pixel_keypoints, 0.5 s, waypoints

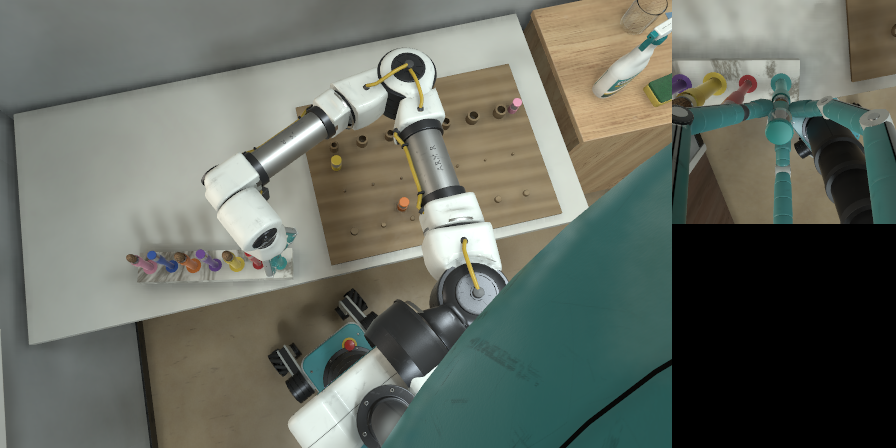R -131 61 1063, 1 23 97, 88 46 -11, 15, tips 0 -17 199, 10 5 199, -12 6 199. Base. Camera 1212, 0 -26 -97

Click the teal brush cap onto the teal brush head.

R431527514435539512444546514t500512496i491491496m508492497 B500500500
